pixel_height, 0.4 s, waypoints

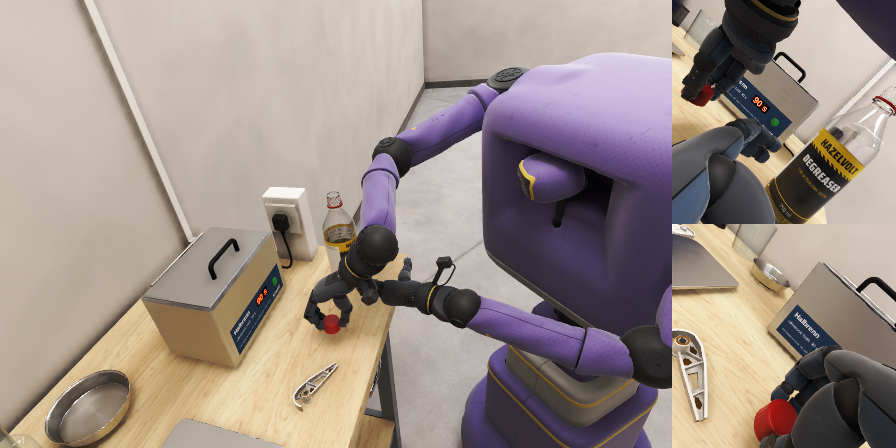R -99 606 568, -5 100 -3, -98 -4 17, 26, tips 16 19 105, 26 61 106, 7 61 106. L 12 597 696, -28 10 95, 96 -1 28, 83, tips 17 21 99, 26 -102 100, 7 -102 100. Camera 676, -8 55 83, 99 15 0

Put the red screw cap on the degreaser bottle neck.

R326273157488504513485t505531488i500478491m500487496 L380268079500500500500t500500500i500499500m500499500
